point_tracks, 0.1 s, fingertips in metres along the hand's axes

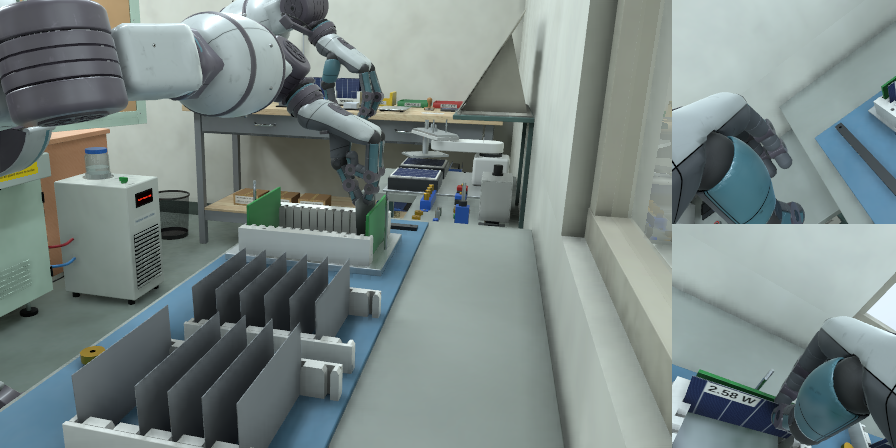R 43 -50 1026, 12 97 22, 88 -1 -47, 0, tips 21 51 152, 25 67 154, 9 56 78. L 28 -244 1326, -2 96 27, -94 -11 32, 41, tips 22 -27 153, 30 -89 155, 6 -88 155. Base. Camera 351, 2 -96 -27
0: (352.2, 122.2, 0.999)
1: (355.2, 193.6, 1.030)
2: (365.9, 193.2, 1.021)
3 thumb: (0.021, 0.051, 0.152)
4 index: (0.025, 0.067, 0.154)
5 middle: (0.009, 0.056, 0.078)
10: (349.2, 54.7, 1.293)
11: (334.5, 110.9, 1.336)
12: (360.8, 112.4, 1.316)
13 thumb: (0.022, -0.027, 0.153)
14 index: (0.030, -0.089, 0.155)
15 middle: (0.006, -0.088, 0.155)
base: (0.000, 0.000, 0.000)

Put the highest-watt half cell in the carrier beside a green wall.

0: (351.8, 125.0, 0.995)
1: (355.3, 196.3, 1.029)
2: (366.0, 196.0, 1.019)
3 thumb: (0.022, 0.050, 0.152)
4 index: (0.025, 0.068, 0.154)
10: (349.2, 54.6, 1.293)
11: (334.5, 110.8, 1.335)
12: (360.9, 112.4, 1.316)
15 middle: (0.006, -0.089, 0.155)
